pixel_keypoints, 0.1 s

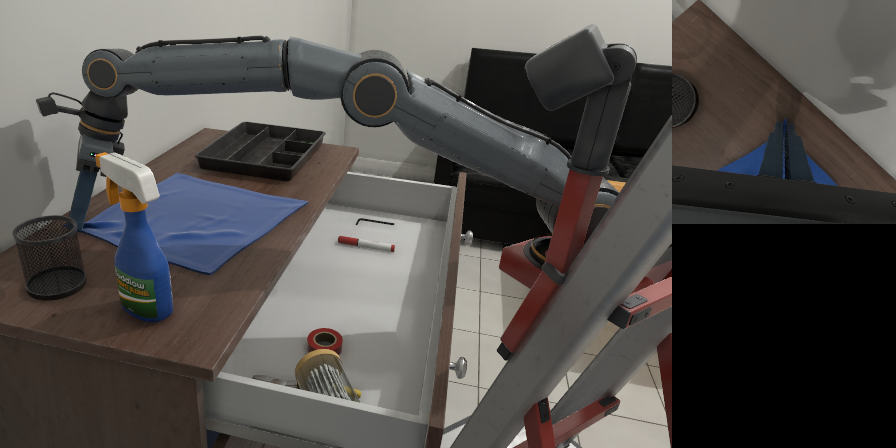R -461 -5 964, -37 88 31, -36 -44 82, 4. Camera 628, 5 -89 -45

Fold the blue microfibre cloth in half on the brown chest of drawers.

R257401498241496501241490496
